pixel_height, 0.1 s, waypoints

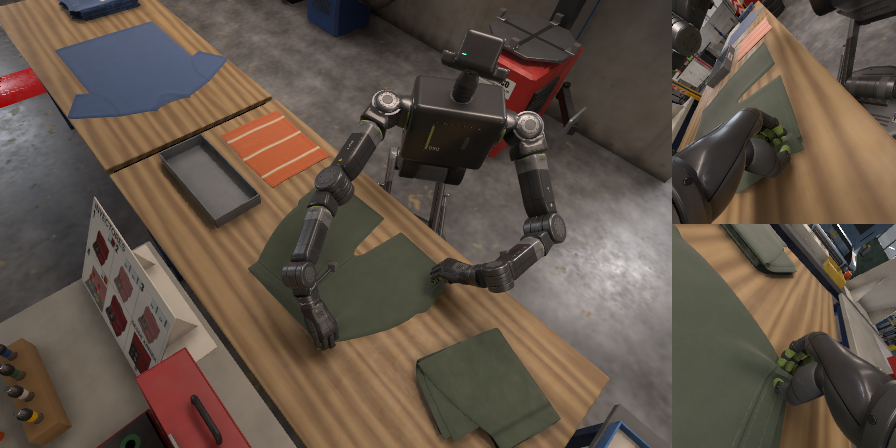R 31 1079 391, -1 100 -7, 62 -4 -78, 20, tips 15 32 123, 21 66 125, 4 67 125, -13 68 122, -28 69 110. L 417 1080 577, -3 100 2, 72 4 -69, 1, tips 16 -46 118, 21 -62 123, 4 -63 123, -13 -65 121, -28 -68 110. Base. Camera 1095, 5 81 59, 100 -6 0

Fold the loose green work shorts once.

R323333013501500501509t499494502i500501500m500500500r500498500l501498500 L445280011500500500499t501498500i499506499m500502500r500503500l500504500 B500499501
